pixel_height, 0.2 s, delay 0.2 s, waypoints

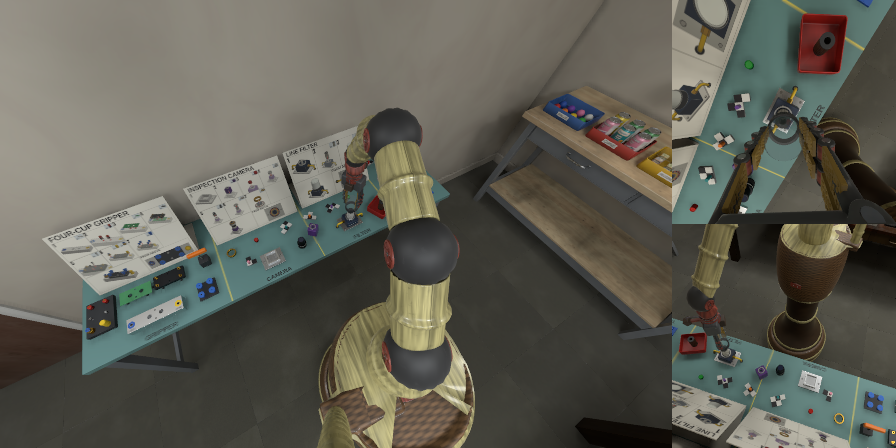R 73 899 689, 0 100 1, 85 0 -52, 49. Camera 1062, 0 84 54, 100 0 0

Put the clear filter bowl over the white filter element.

R351204144500501500491
